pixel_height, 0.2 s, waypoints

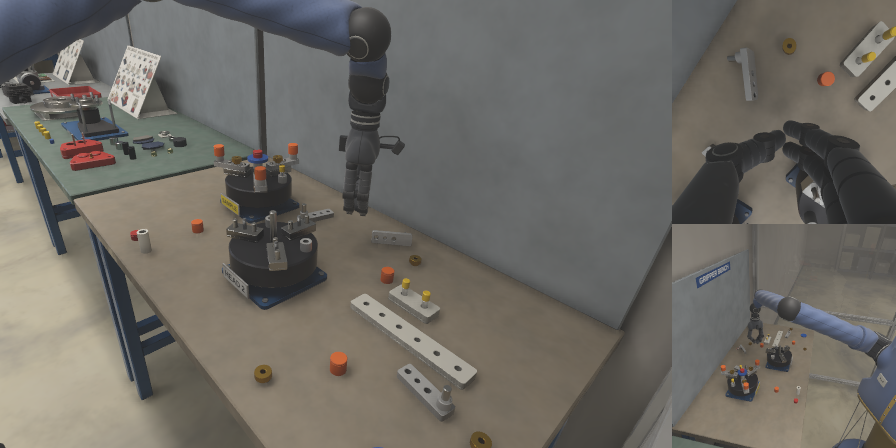R 69 407 836, -1 100 0, -20 0 -98, 0, tips 0 -9 177, 15 8 178, -15 9 178. Base. Camera 540, 2 48 88, 100 -5 0

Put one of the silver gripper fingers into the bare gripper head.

R357204132500500500500t500509495i500493496m500493496 B500500500
